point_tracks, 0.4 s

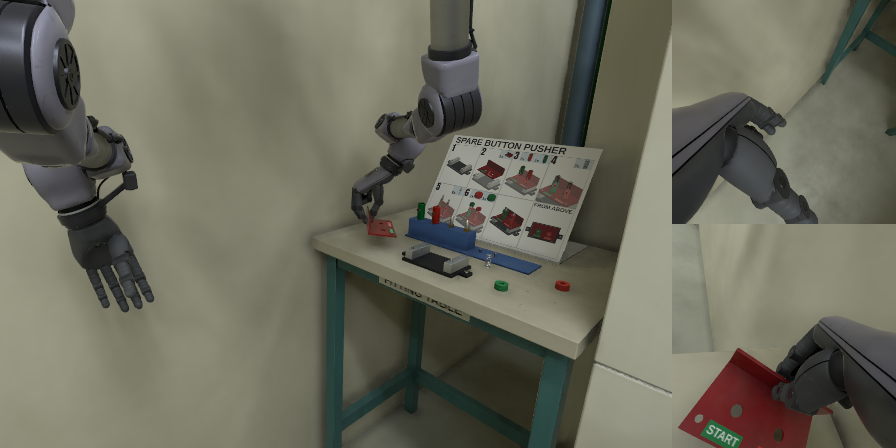R 84 -16 1118, 1 95 31, -100 1 1, 0, tips 14 39 124, 21 52 125, 5 52 124, -12 42 57, -27 38 53. L -323 114 679, 46 88 -13, 26 -27 -93, 96, tips 15 12 123, 26 -105 124, 5 -106 125, -16 -106 122, -40 -102 103. Base. Camera 1253, 1 -95 -30
0: (367.0, 172.5, 1.081)
1: (370.2, 217.1, 1.118)
2: (362.7, 217.1, 1.118)
3: (0.014, 0.039, 0.124)
4: (0.021, 0.052, 0.125)
5: (0.005, 0.052, 0.124)
6: (-0.012, 0.042, 0.057)
7: (-0.027, 0.038, 0.053)
10: (106.7, 228.4, 0.694)
11: (128.6, 289.1, 0.625)
12: (141.6, 297.6, 0.732)
13: (0.015, 0.012, 0.123)
14: (0.026, -0.105, 0.124)
15: (0.005, -0.106, 0.125)
16: (-0.016, -0.106, 0.122)
17: (-0.040, -0.102, 0.103)
base: (0.000, 0.000, 0.000)

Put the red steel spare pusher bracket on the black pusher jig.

0: (380.3, 166.1, 1.056)
1: (383.7, 212.5, 1.086)
2: (376.5, 211.7, 1.095)
3: (0.021, 0.078, 0.101)
4: (0.019, 0.029, 0.113)
5: (0.005, 0.035, 0.114)
6: (-0.012, 0.043, 0.056)
7: (-0.027, 0.039, 0.052)
10: (107.0, 228.4, 0.695)
11: (128.9, 289.1, 0.625)
12: (141.8, 297.5, 0.733)
